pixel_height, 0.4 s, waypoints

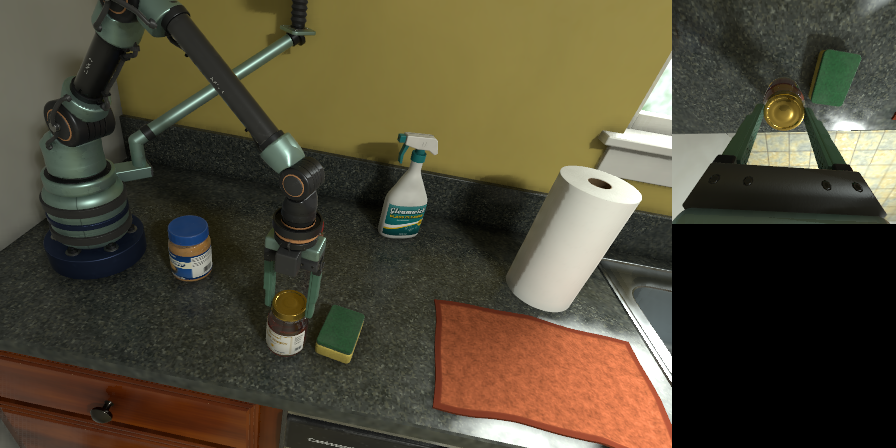R -11 485 453, 0 100 0, 97 0 -26, 58. Camera 583, 8 57 82, 99 -13 0

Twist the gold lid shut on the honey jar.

R289306090500538500490
